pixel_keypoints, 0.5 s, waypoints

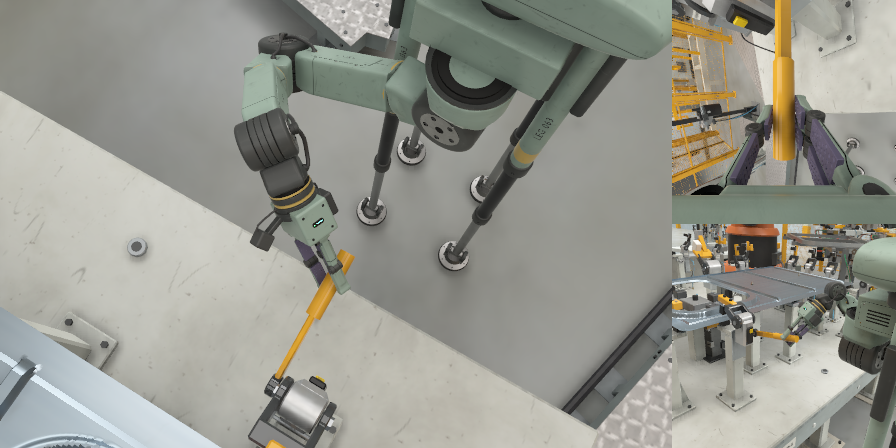R -3 83 917, 36 79 49, -52 -26 81, 25. Camera 1850, 0 -30 -95

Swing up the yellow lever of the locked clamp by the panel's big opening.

R450490396484606401482582403
